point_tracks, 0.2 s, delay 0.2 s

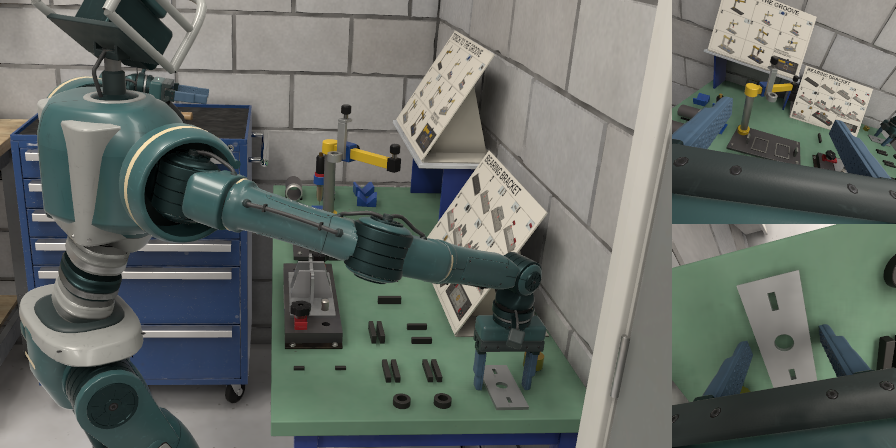R 293 277 1351, -5 93 36, -100 -1 -10, 76. L -318 -306 1832, 98 11 16, 13 29 -95, 110. Base. Camera 750, 4 -93 -36
0: (510.3, 320.2, 1.308)
1: (528.0, 380.5, 1.356)
2: (474.8, 380.8, 1.347)
10: (150.7, 87.8, 1.812)
11: (200.8, 98.5, 1.770)
12: (203.0, 91.4, 1.894)
base: (0.000, 0.000, 0.000)

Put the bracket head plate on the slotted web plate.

0: (509.5, 320.9, 1.310)
1: (516.4, 381.1, 1.355)
2: (485.4, 381.4, 1.350)
